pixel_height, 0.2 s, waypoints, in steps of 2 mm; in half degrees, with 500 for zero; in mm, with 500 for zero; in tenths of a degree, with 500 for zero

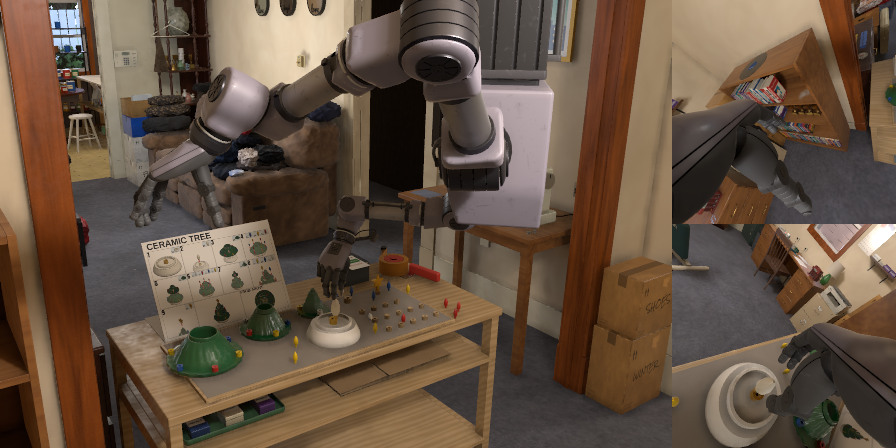R 0 769 1751, -7 100 2, -42 -1 -91, 49, tips 15 15 124, 23 79 125, 5 79 125, -11 40 66, -27 38 60. L -245 320 1016, 0 100 0, 98 0 -21, 96, tips 15 12 123, 26 -105 124, 5 -106 125, -16 -106 122, -40 -102 103. Base. Camera 1788, 0 31 95, 100 0 0

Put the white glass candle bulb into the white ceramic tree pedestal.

R336293504498494493499t500500500i500500499m500501500r500500500l500500500 L182217734500500500500 B500500500
